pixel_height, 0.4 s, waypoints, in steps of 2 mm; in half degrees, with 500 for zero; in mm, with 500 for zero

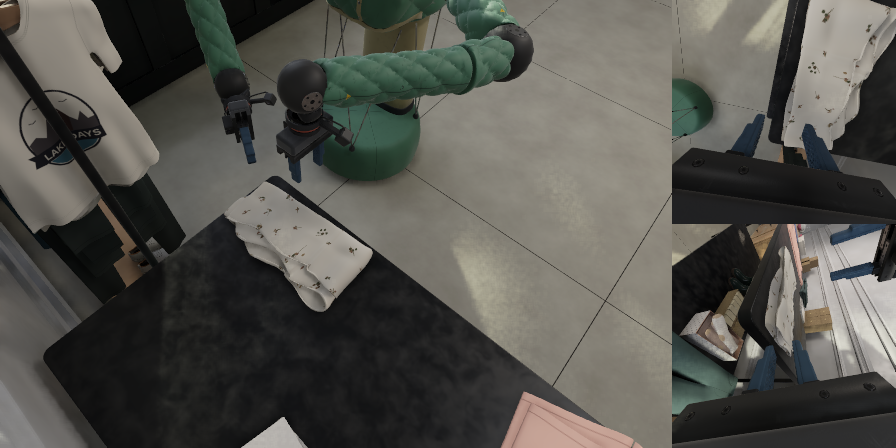R -194 801 722, 29 23 -93, 7 -97 -22, 24. L -49 706 603, 0 100 0, -67 0 -74, 53. Camera 1680, 1 84 55, 100 -2 0

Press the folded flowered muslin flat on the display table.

R250154440500500500500 L345157491500500500500
